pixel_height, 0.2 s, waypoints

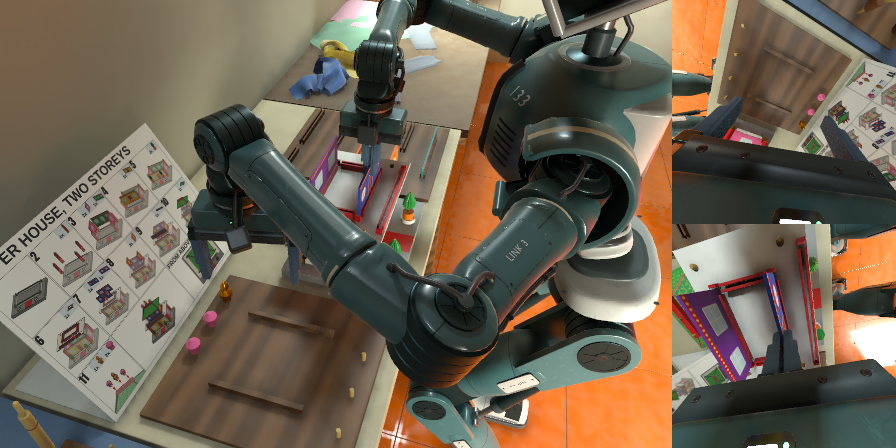R 63 564 813, -1 100 2, 95 2 -30, 3. L -117 515 498, 0 100 0, -100 0 9, 110. Base. Camera 749, 0 65 76, 100 0 0

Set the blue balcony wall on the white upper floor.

R369167181497500500498 L250270234
